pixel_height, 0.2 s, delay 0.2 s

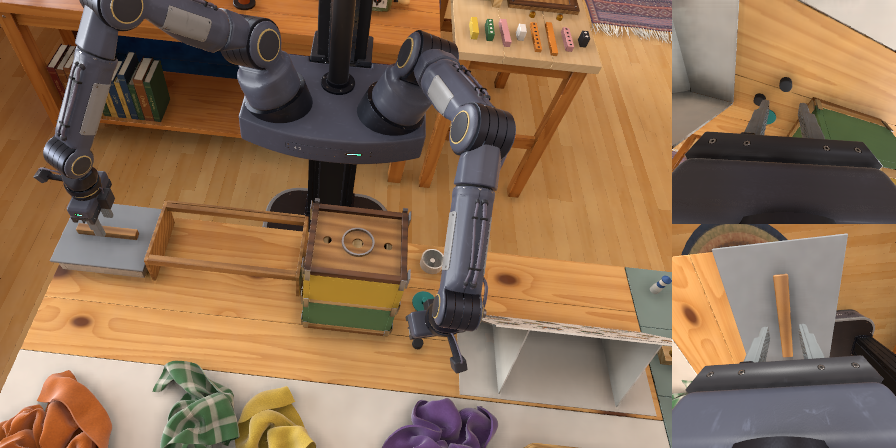R -472 1022 695, 0 100 0, 9 0 100, 42. L 249 1038 456, -4 97 24, -99 0 -17, 42. Camera 1122, 5 82 57, 100 -6 0

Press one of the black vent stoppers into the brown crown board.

R102221099 L422334057499500500500
